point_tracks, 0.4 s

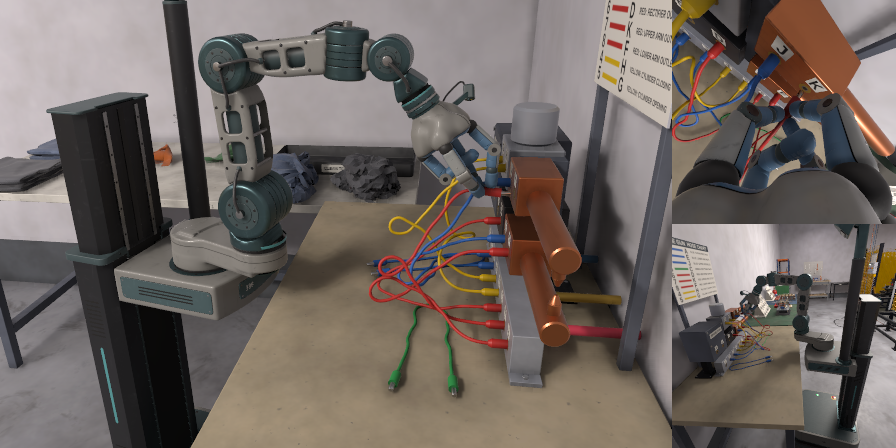R 240 -64 988, 58 79 20, -21 37 -90, 3, tips 0 -12 158, 23 0 157, 0 10 157, 23 0 98. Base. Camera 601, -2 -93 -38
0: (437.4, 127.9, 0.964)
1: (475.5, 183.7, 0.998)
2: (475.7, 187.9, 0.978)
3: (0.000, -0.012, 0.158)
4: (0.023, 0.000, 0.157)
5: (0.000, 0.010, 0.157)
6: (0.023, 0.000, 0.098)
base: (0.000, 0.000, 0.000)

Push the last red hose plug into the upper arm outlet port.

0: (436.8, 123.5, 0.965)
1: (475.5, 179.4, 0.997)
2: (475.6, 183.1, 0.979)
3: (0.000, 0.002, 0.151)
4: (0.021, 0.000, 0.156)
5: (0.000, -0.004, 0.149)
6: (0.023, 0.000, 0.099)
